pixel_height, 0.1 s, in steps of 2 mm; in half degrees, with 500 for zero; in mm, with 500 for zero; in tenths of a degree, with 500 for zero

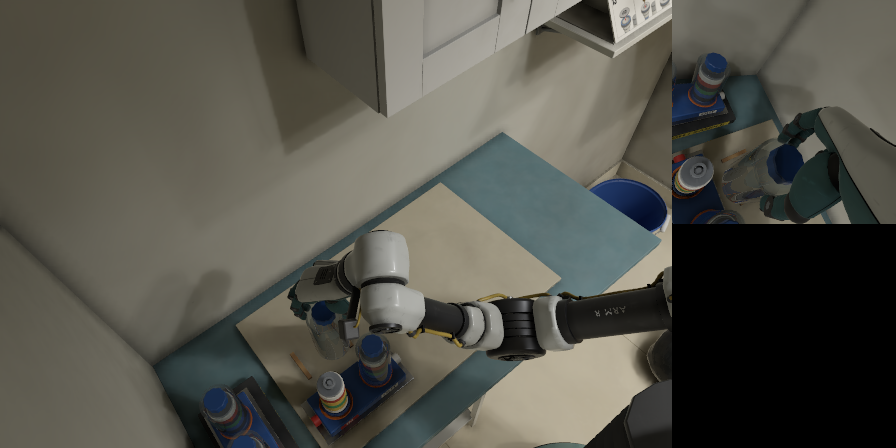R -112 803 407, 0 100 0, -95 0 31, 60, tips 15 9 125, 24 85 126, 7 84 125, -10 43 56, -22 42 51. Base. Camera 1965, -9 80 60, 99 12 0

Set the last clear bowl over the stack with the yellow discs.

R320337586500489500485t501518498i500491499m500491499r500500500l501500500 B500500500
